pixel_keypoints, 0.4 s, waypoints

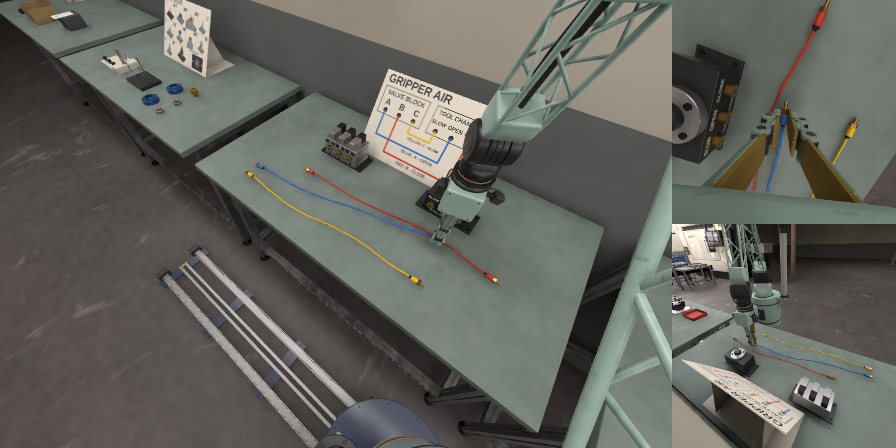R 307 34 804, 0 57 82, -46 73 -51, 14. Base. Camera 730, 0 -58 -82

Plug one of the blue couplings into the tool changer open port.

R616468494600502491601510497
